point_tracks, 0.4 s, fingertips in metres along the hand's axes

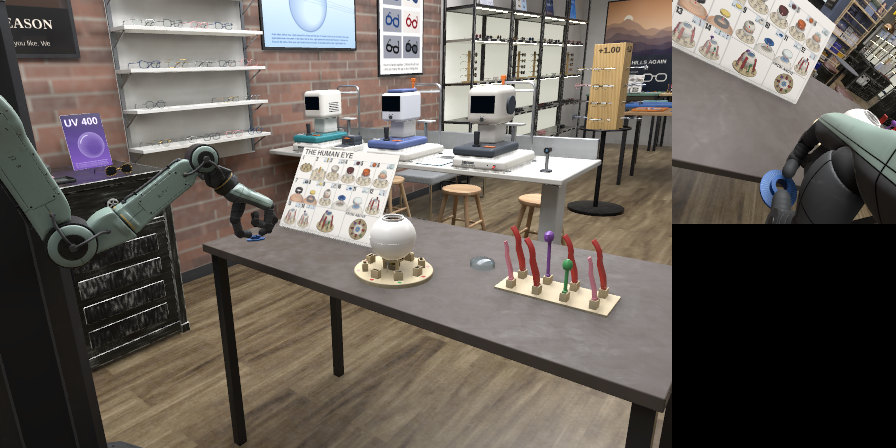R -213 37 1325, 4 96 29, 90 -16 40, 8, tips 23 36 129, 24 73 131, 8 54 76, -14 51 68. Base. Camera 1314, -4 -96 -29
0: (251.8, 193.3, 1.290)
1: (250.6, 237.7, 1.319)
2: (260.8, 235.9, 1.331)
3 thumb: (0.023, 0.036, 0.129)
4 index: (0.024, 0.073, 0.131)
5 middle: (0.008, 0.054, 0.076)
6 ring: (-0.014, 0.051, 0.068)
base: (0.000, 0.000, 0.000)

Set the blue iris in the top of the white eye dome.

0: (252.0, 193.4, 1.291)
1: (252.2, 237.5, 1.322)
2: (259.4, 236.2, 1.330)
3 thumb: (0.023, 0.041, 0.127)
4 index: (0.025, 0.069, 0.129)
base: (0.118, 0.011, 0.194)
